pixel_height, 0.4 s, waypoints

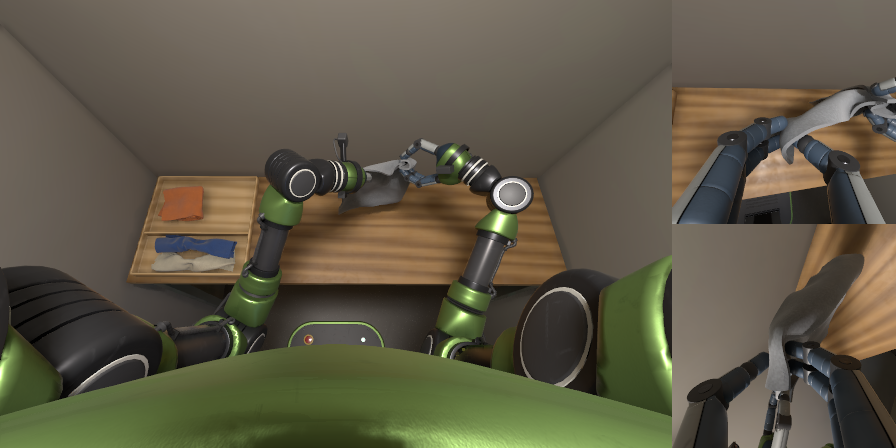R 174 591 421, -68 61 40, 23 70 -67, 14, tips 0 -22 144, 12 9 145, -12 9 145. L 38 587 387, 19 81 55, 98 -13 -15, 0, tips 0 10 146, 12 -5 148, -12 -6 147. Base. Head 0 66. Camera 918, 0 91 41, 100 0 0

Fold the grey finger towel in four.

R422174304484509517528t500492502i500521501m500521501 L344169341488487497500t500468480i500524486m500524486 B500500500 E500500
